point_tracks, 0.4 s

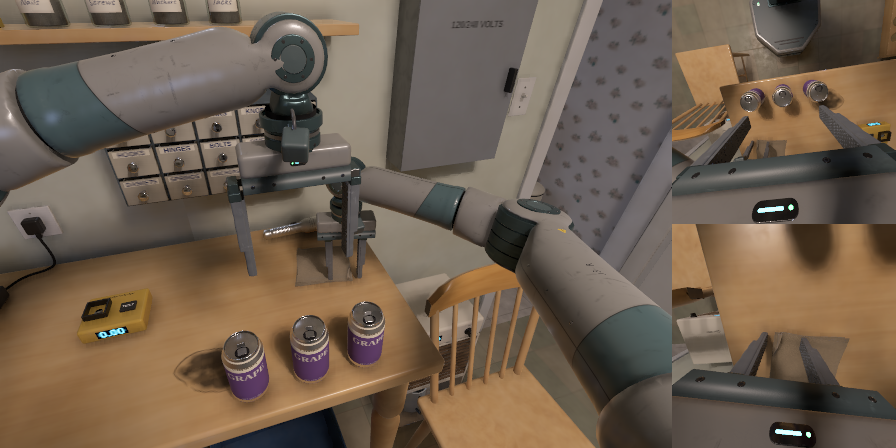R 22 120 827, 0 83 56, -100 4 -7, 60. L -50 44 480, 0 83 55, -95 16 -25, 128. Camera 1458, 0 -83 -56
0: (344.5, 231.9, 0.760)
1: (359.8, 270.6, 0.830)
2: (327.5, 272.4, 0.825)
10: (294.6, 177.8, 0.414)
11: (247.4, 264.0, 0.461)
12: (348.8, 244.5, 0.499)

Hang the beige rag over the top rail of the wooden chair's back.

0: (345.6, 231.8, 0.761)
1: (352.8, 271.0, 0.829)
2: (336.7, 271.9, 0.826)
10: (294.5, 177.9, 0.414)
11: (247.3, 264.1, 0.462)
12: (348.8, 244.5, 0.499)
